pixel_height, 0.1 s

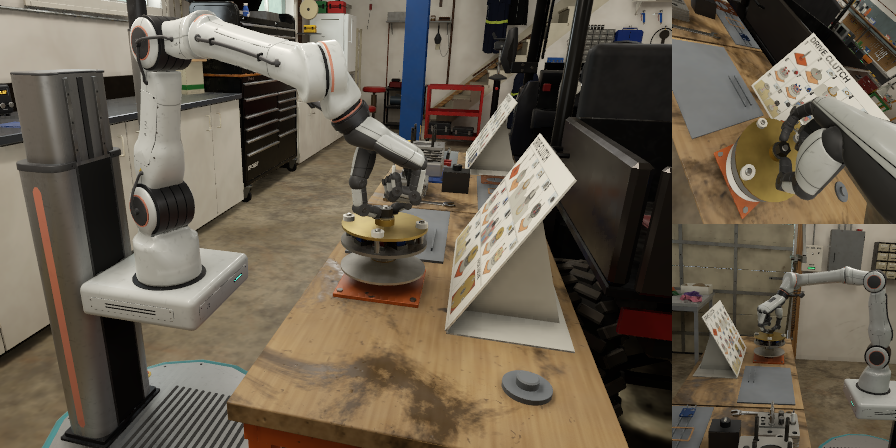R 96 287 856, 0 100 0, 96 0 29, 12, tips 16 42 155, 34 89 157, 9 62 100, -14 58 89, -30 58 80. Base. Camera 419, 0 33 94, 100 -1 0

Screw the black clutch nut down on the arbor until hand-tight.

R386216132500500500490t491507499i508493499m500500499r500500499l500500500 B500500500
